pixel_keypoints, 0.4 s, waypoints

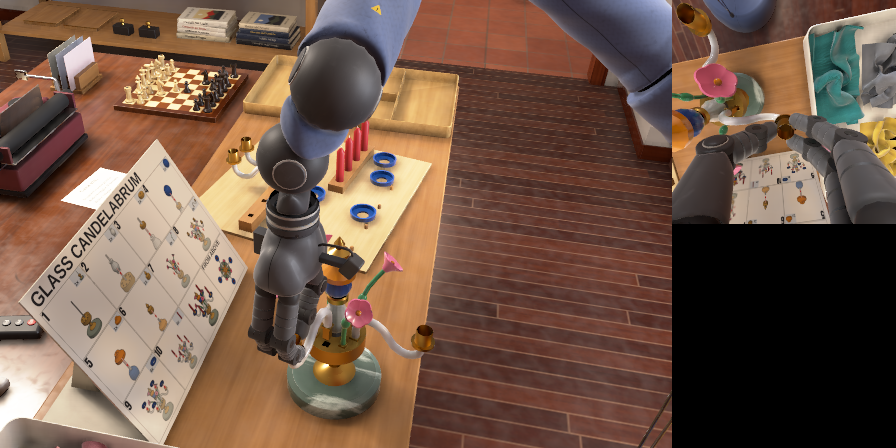R -55 143 878, -4 81 59, -44 51 -74, 12, tips 0 -19 176, 15 16 177, -15 14 177. Base. Camera 861, 3 -80 -59

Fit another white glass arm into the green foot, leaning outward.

R453566509459666503451680513t500513495i500492497m500491497 B500500500
